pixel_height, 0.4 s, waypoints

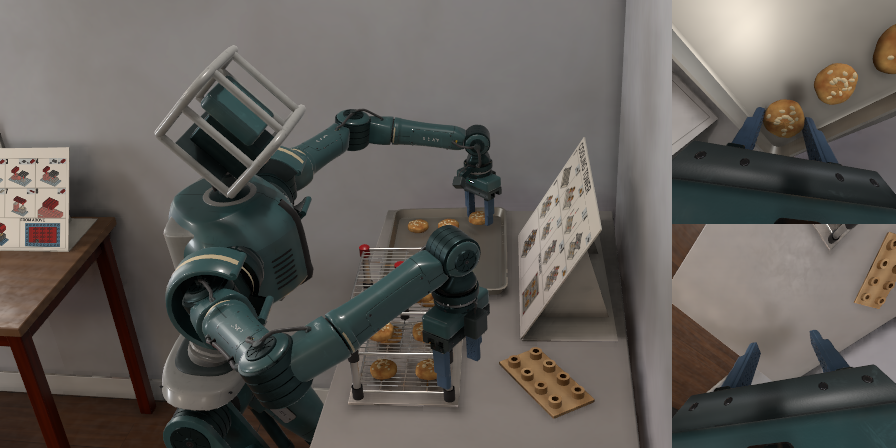R 93 865 1066, 0 100 0, 65 0 76, 70. L 242 1090 1925, 0 100 0, -58 0 81, 53. Base. Camera 1127, -5 49 87, 99 11 0

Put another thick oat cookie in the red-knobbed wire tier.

R458365262 L473202099500500500499 B500500500
